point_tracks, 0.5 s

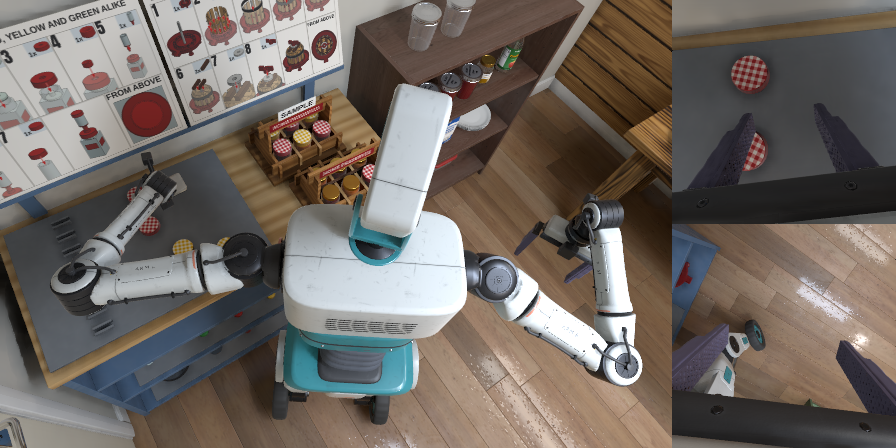R 538 103 1186, -8 47 88, 84 50 -20, 128. L -505 -74 1314, -36 5 93, 81 -48 34, 70. Base. Camera 2054, 8 -48 -88
0: (567.1, 242.5, 1.081)
1: (516.6, 248.0, 1.201)
2: (569.7, 277.9, 1.171)
10: (158.8, 192.6, 1.202)
11: (173.4, 190.1, 1.329)
12: (143.8, 204.7, 1.298)
base: (0.000, 0.000, 0.000)

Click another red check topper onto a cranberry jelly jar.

0: (567.0, 242.5, 1.081)
1: (516.5, 248.0, 1.201)
2: (569.7, 277.9, 1.171)
10: (136.1, 189.5, 1.227)
11: (151.0, 185.5, 1.353)
12: (121.7, 200.2, 1.322)
